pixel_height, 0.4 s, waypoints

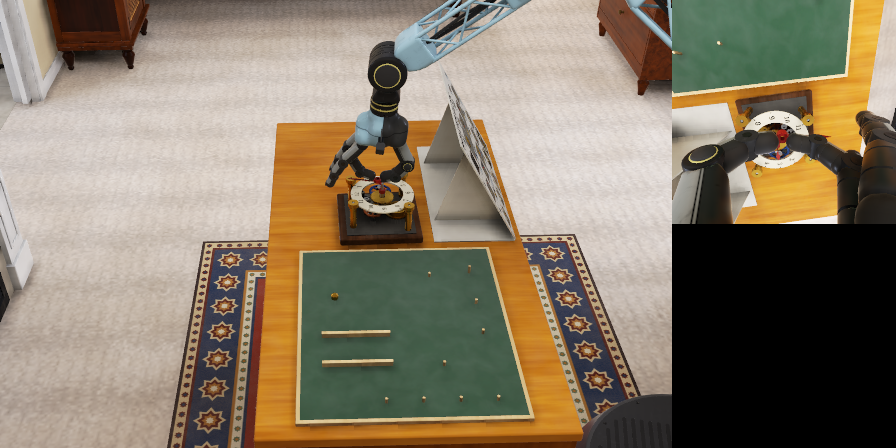R 82 1031 1514, -6 100 1, -99 -6 14, 8, tips 0 -19 158, 30 101 173, 0 13 160, -30 100 174. Camera 1205, -1 61 79, 100 1 0

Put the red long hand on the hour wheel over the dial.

R380174151500478500492t500502499i500500500m500495498r500500499
